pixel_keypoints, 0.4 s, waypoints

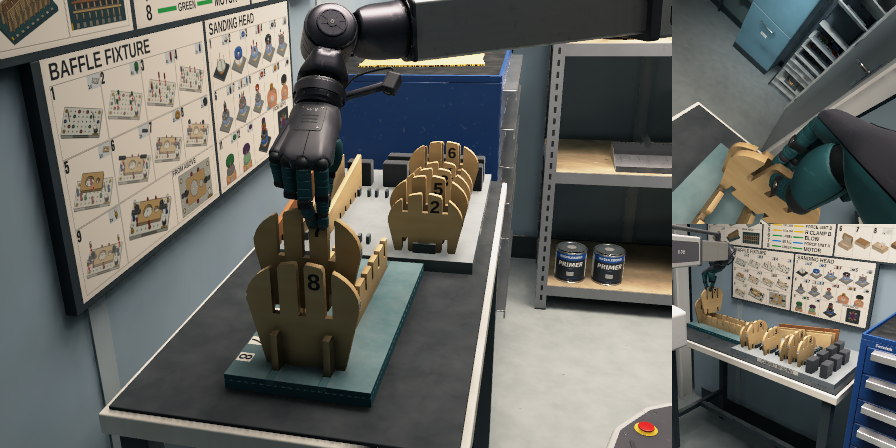R -20 -10 876, 1 93 36, -24 35 -90, 4, tips 15 39 121, 22 59 122, 7 57 122, -8 29 64, -17 31 57. Base. Camera 518, -4 -93 -36

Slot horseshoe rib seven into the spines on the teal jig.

R484346502488486499484494503t500516493i499493498m498489494r500500499l500500501 B500500500
